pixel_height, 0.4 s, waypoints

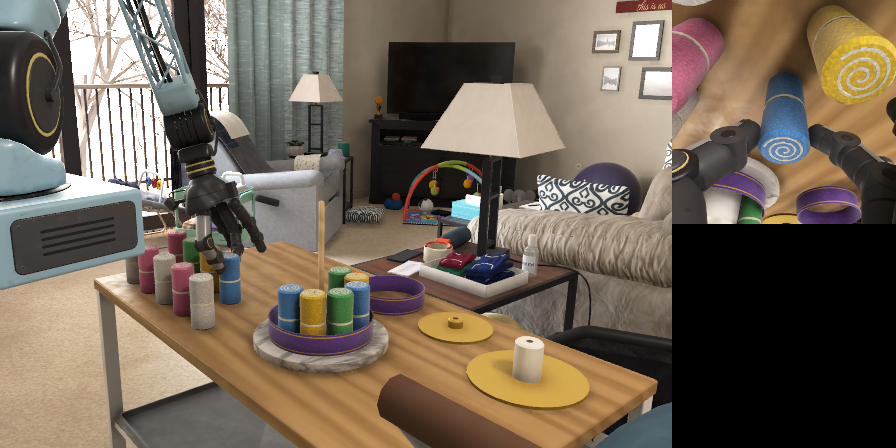R -221 379 1215, 26 96 -9, 34 0 94, 38, tips 0 -32 176, 30 95 176, 0 30 178, -30 95 176. Camera 473, 0 24 97, 100 -1 0

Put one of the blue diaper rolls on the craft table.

R226257094500500500505t500498500i500501499m500503500r500500500
